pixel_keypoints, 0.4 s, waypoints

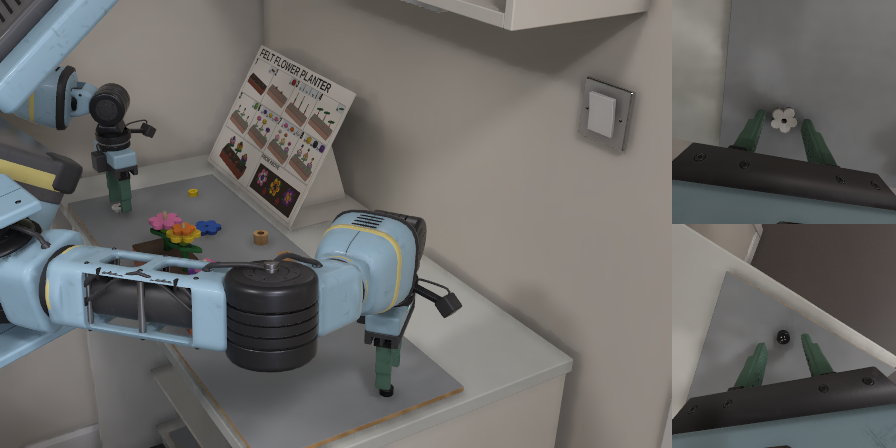R 74 207 1244, -2 90 44, -28 41 -87, 48. L -446 -48 1800, -1 90 44, 57 37 -73, 51. Base. Camera 784, 1 -90 -44

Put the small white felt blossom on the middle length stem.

R554605500 L279388501 B500501500
